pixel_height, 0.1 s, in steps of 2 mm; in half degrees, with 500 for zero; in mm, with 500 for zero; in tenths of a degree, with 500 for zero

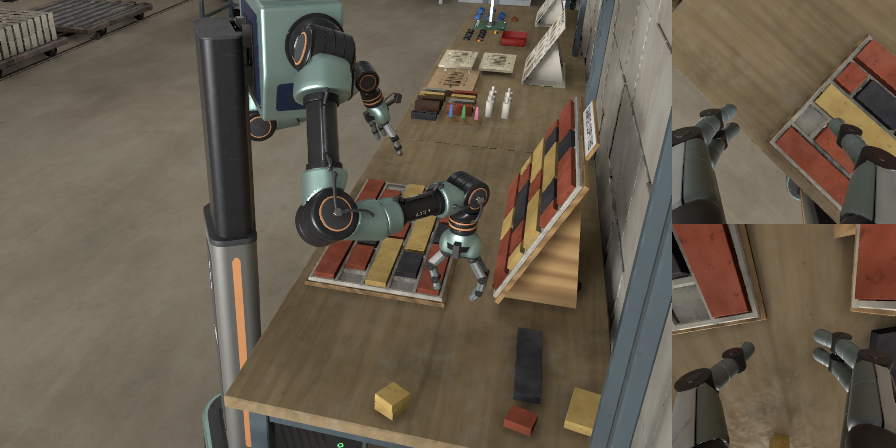R 267 858 1283, 0 100 0, 92 0 -39, 65, tips 0 -42 145, 12 41 146, -12 41 146. L 162 782 1941, 34 91 24, 40 8 -91, 102, tips 0 60 146, 12 -59 147, -12 -59 147. Base. Camera 1791, 0 48 88, 100 0 0

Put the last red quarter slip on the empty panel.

R455287467500500500501t500500500i500500500m500500500 L388141505500500500501t500500500i500500500m500499500 B513483447
